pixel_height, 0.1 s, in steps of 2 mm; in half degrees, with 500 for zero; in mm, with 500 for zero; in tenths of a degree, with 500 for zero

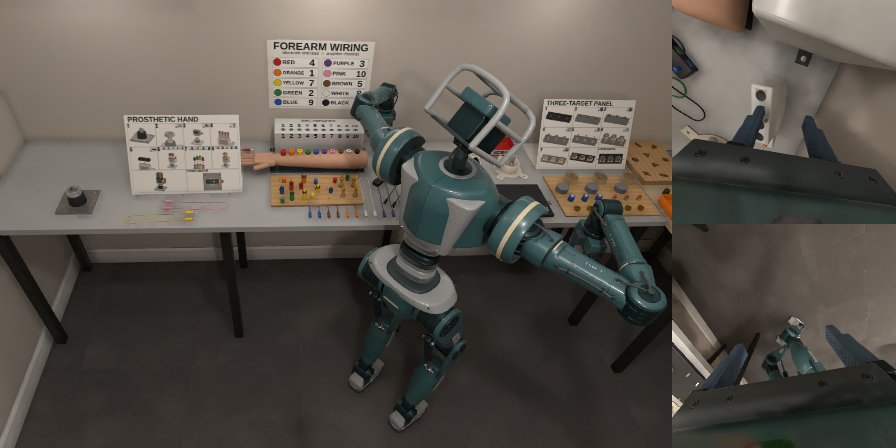R 809 1098 994, 0 100 0, -3 0 -100, 110. L 280 1231 1800, 2 100 -2, -15 2 99, 54. Base. Camera 2120, 4 71 71, 100 -6 0

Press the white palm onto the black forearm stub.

R576258511 L381134443500500500500 B500500500
